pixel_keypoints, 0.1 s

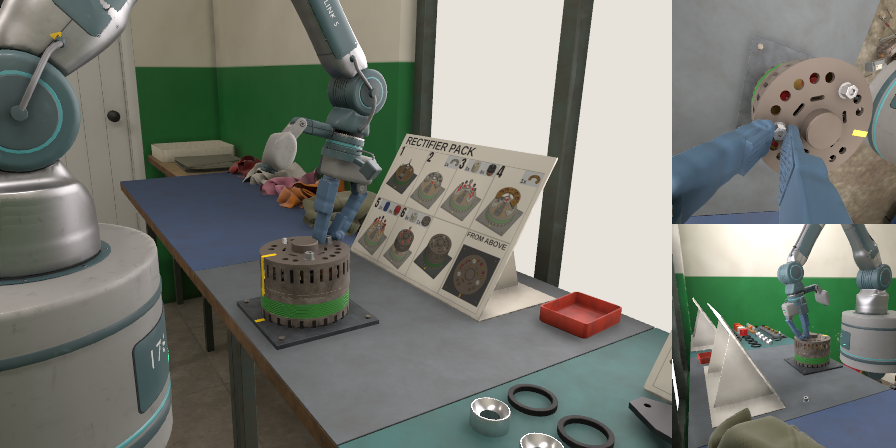R -23 19 915, -23 96 15, -85 -13 -50, 12. Camera 399, 0 -96 -27

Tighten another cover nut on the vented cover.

R503414497493516498479513503
